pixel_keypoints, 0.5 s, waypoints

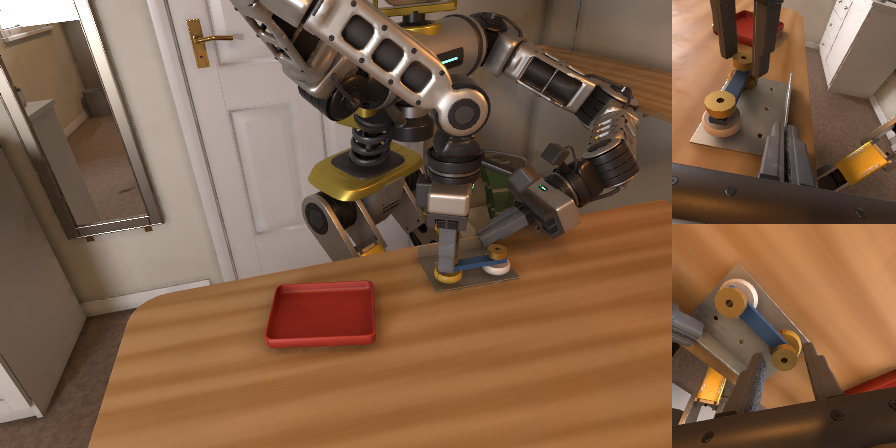R 158 41 617, 8 85 52, -33 51 -79, 40. L 236 18 691, -84 52 15, -15 -49 86, 3. Base. Camera 1189, -9 -86 -51

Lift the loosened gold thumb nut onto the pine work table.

R616426500613527493609556508 L717455500646512497650520503 B500500500
